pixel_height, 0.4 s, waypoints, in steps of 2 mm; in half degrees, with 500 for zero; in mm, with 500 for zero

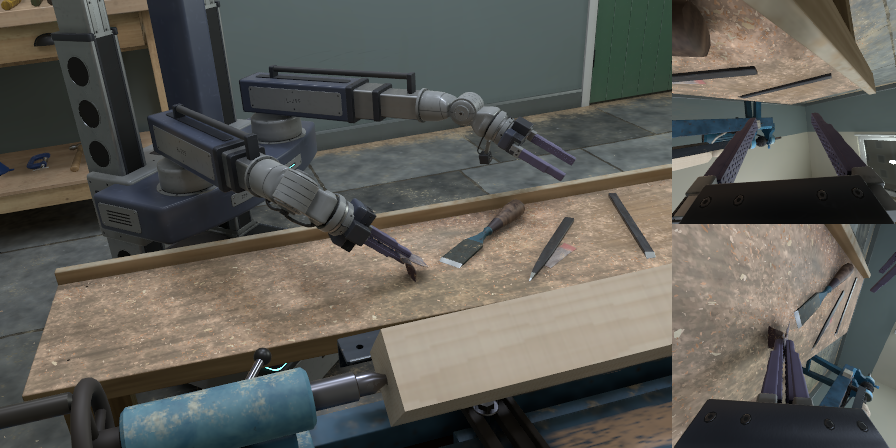R 71 587 1047, 73 66 18, 64 -75 15, 3. L 431 538 1281, 77 45 -45, 51 0 86, 80. Camera 1118, -4 44 90, 100 8 0

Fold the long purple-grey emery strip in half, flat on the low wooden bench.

R391262259497500508503 L563165290500500500500
